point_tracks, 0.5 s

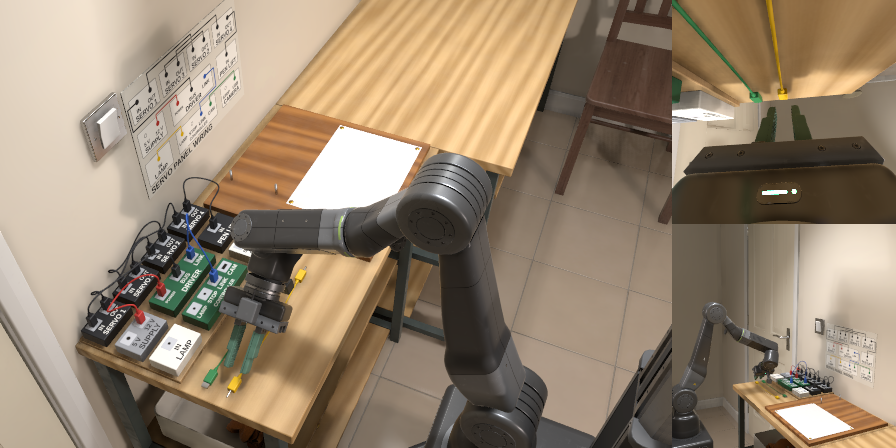R -167 237 1153, -32 95 -2, 91 30 -28, 21. Base. Camera 1045, 1 -69 -72
0: (259.7, 295.2, 1.155)
1: (226.9, 357.9, 1.158)
2: (247.9, 366.4, 1.147)
base: (0.000, 0.000, 0.000)

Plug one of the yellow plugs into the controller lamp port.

0: (257.2, 310.7, 1.167)
1: (224.8, 372.6, 1.170)
2: (245.5, 381.2, 1.159)
